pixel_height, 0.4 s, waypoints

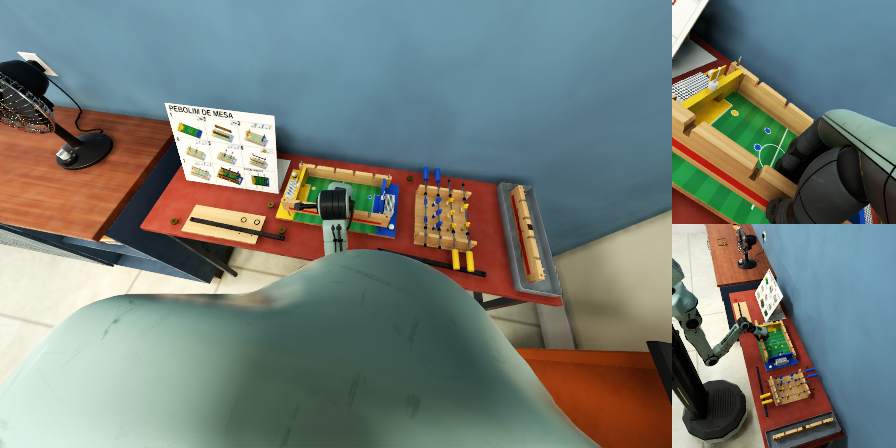R -4 676 414, -2 100 1, 19 0 98, 10, tips 19 38 148, 30 67 150, 7 67 149, -14 52 67. Base. Head 20 62. Camera 786, 0 88 47, 100 0 0

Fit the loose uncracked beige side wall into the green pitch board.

R334212088501500500490t501522493i498489496m500490495r500500500 B500500500
